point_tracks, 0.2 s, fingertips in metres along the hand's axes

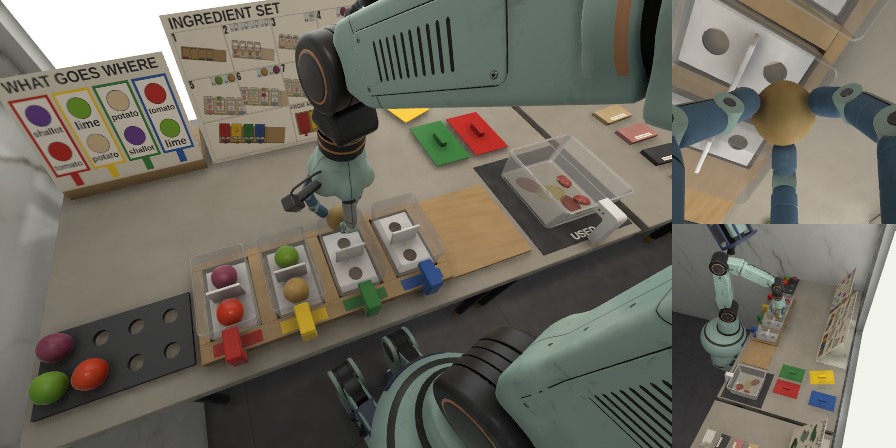R 5 -17 504, -1 55 84, -30 -80 52, 37, tips 0 -26 146, 23 13 147, -24 14 146. Base. Head -29 57. Camera 528, 0 -54 -84
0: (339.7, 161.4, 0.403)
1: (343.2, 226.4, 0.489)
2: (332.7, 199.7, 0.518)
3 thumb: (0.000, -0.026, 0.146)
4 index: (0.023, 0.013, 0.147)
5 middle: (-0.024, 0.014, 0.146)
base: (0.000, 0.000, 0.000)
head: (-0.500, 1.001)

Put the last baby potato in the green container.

0: (342.4, 175.8, 0.432)
1: (344.7, 230.8, 0.522)
2: (337.0, 211.7, 0.544)
3 thumb: (0.000, -0.022, 0.145)
4 index: (0.014, 0.009, 0.143)
5 middle: (-0.016, 0.010, 0.144)
